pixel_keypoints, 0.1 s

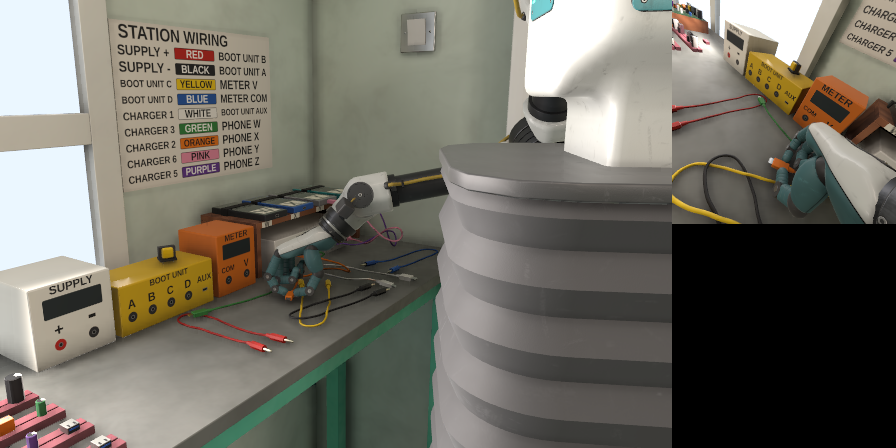R -83 133 1000, -14 99 -3, -98 -14 12, 2, tips 18 34 106, 18 57 108, 7 44 69, -10 40 61, -21 40 55. Base. Camera 361, 0 -97 -23

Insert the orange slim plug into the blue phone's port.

R462497495457597496448596495t500503499i501495498m500500497r500500498l500500498 B500500500
